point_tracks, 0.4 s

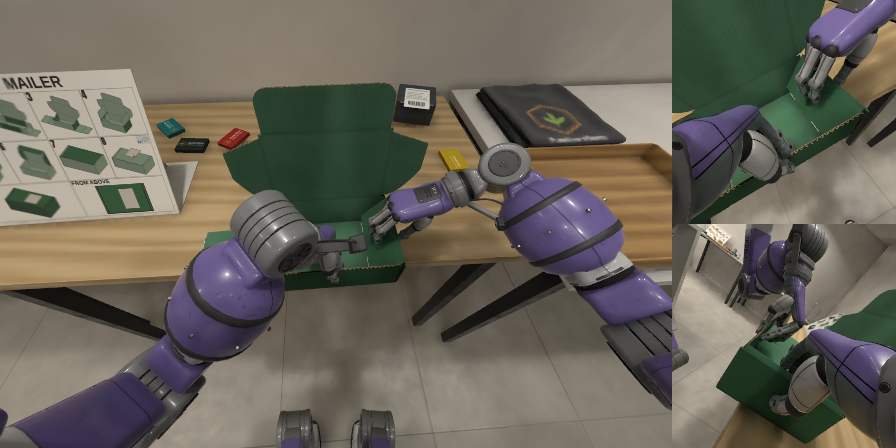R 104 26 497, -34 57 75, -93 -10 -35, 30, tips 16 24 124, 23 69 125, 6 68 125, -10 41 61. L -4 92 453, 23 77 60, -1 62 -78, 0, tips 16 -39 124, 27 -52 126, 5 -52 125, -10 -43 56. Base. Head 0 55. Camera 1260, 0 -57 -82
0: (422.7, 197.2, 0.407)
1: (396.9, 236.7, 0.505)
2: (375.9, 234.7, 0.488)
3: (0.016, 0.024, 0.124)
4: (0.023, 0.069, 0.125)
5: (0.006, 0.068, 0.125)
6: (-0.010, 0.041, 0.061)
10: (315.1, 222.8, 0.381)
11: (333.0, 277.0, 0.445)
12: (333.1, 268.6, 0.461)
13: (0.016, -0.039, 0.124)
14: (0.027, -0.052, 0.126)
15: (0.005, -0.052, 0.125)
16: (-0.010, -0.043, 0.056)
base: (0.000, 0.000, 0.000)
head: (0.000, 0.959)

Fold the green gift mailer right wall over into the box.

0: (422.6, 196.6, 0.406)
1: (392.1, 235.8, 0.501)
2: (380.8, 234.8, 0.491)
3: (0.016, 0.042, 0.120)
4: (0.023, 0.061, 0.124)
5: (0.006, 0.060, 0.123)
6: (-0.010, 0.042, 0.060)
10: (315.2, 223.2, 0.383)
11: (332.9, 277.4, 0.447)
12: (333.2, 268.9, 0.463)
13: (0.017, -0.073, 0.106)
14: (0.018, -0.034, 0.118)
15: (0.006, -0.044, 0.121)
head: (0.003, 0.957)
